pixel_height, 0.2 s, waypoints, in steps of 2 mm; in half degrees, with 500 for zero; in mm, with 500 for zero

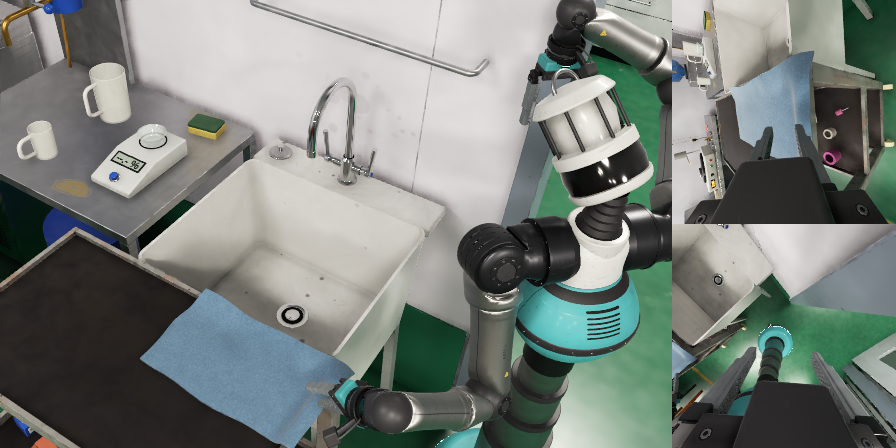R 464 785 1189, 0 100 0, 97 0 24, 80. L 16 1132 739, -51 65 56, 57 74 -35, 32. Camera 2072, 3 68 73, 100 -4 0

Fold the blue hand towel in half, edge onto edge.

R544115644 L327402465501500501500
